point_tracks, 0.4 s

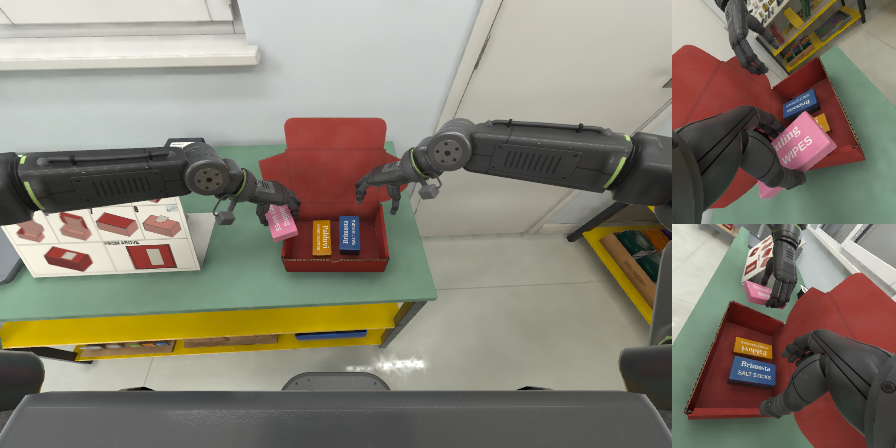R 90 -44 560, -4 64 77, -90 -36 25, 65, tips 12 0 105, 17 78 105, 4 78 105, -11 78 102, -23 79 90. L -129 -14 579, -2 56 83, -93 30 -23, 51, tips 12 -7 105, 18 -70 105, 4 -70 105, -11 -71 102, -23 -73 92. Base. Head 0 54. Camera 1365, 0 -58 -81
0: (386.3, 158.5, 0.468)
1: (393.6, 210.0, 0.550)
2: (358.0, 197.0, 0.571)
3: (0.012, 0.000, 0.105)
4: (0.017, 0.078, 0.105)
5: (0.004, 0.078, 0.105)
6: (-0.011, 0.078, 0.102)
7: (-0.023, 0.079, 0.090)
10: (268.8, 181.0, 0.479)
11: (264.1, 221.8, 0.571)
12: (293.9, 212.6, 0.587)
13: (0.012, -0.007, 0.105)
14: (0.018, -0.070, 0.105)
15: (0.004, -0.070, 0.105)
16: (-0.011, -0.071, 0.102)
17: (-0.023, -0.073, 0.092)
base: (0.000, 0.000, 0.000)
head: (-0.001, 0.949)

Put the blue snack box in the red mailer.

0: (408.2, 127.8, 0.434)
1: (404.9, 194.2, 0.501)
2: (371.6, 173.8, 0.535)
4: (0.017, 0.079, 0.105)
6: (-0.011, 0.077, 0.102)
10: (306.6, 185.7, 0.507)
11: (299.5, 219.0, 0.607)
12: (322.5, 217.2, 0.611)
13: (0.014, -0.031, 0.101)
14: (0.018, -0.056, 0.104)
15: (0.003, -0.064, 0.104)
16: (-0.011, -0.067, 0.102)
17: (-0.023, -0.074, 0.092)
head: (-0.003, 0.948)
